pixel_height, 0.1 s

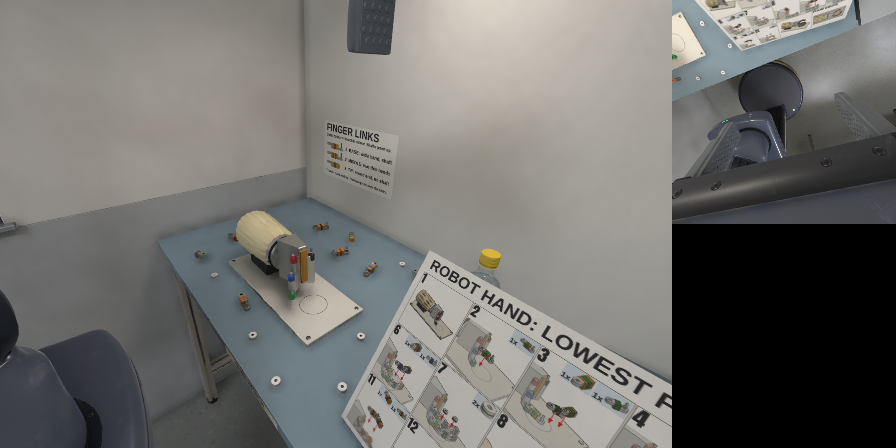R 52 -18 117, 0 100 0, 60 0 -80, 110. Base. Camera 500, 1 46 89, 100 -3 0

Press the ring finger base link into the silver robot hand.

R500009518500500500500 B551525515
